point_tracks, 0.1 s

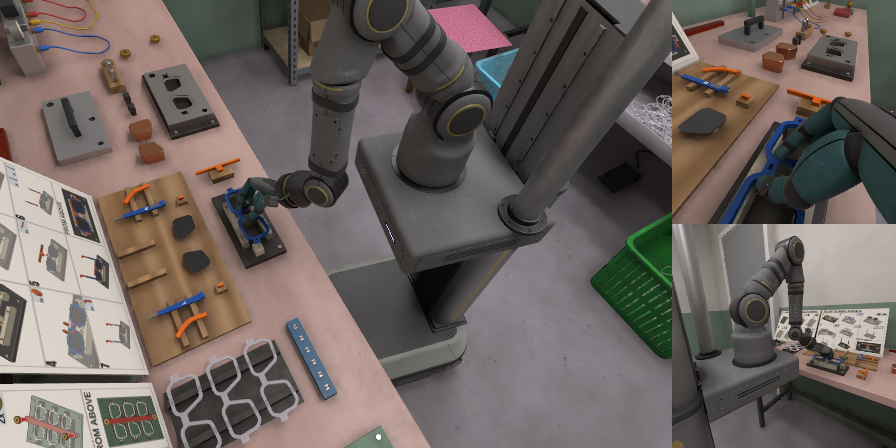R -188 -23 885, -59 67 45, -48 -74 47, 11, tips 13 23 104, 13 55 105, 5 38 54. Base. Camera 1580, 9 -57 -82
0: (273.3, 168.5, 0.831)
1: (244.7, 217.3, 0.878)
2: (238.8, 206.2, 0.892)
3: (0.013, 0.023, 0.104)
4: (0.013, 0.055, 0.105)
5: (0.005, 0.038, 0.054)
base: (0.000, 0.000, 0.000)

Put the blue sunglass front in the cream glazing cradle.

0: (272.9, 169.1, 0.830)
1: (243.7, 215.9, 0.880)
2: (239.8, 208.6, 0.890)
3: (0.013, 0.027, 0.103)
4: (0.013, 0.050, 0.104)
5: (0.005, 0.037, 0.055)
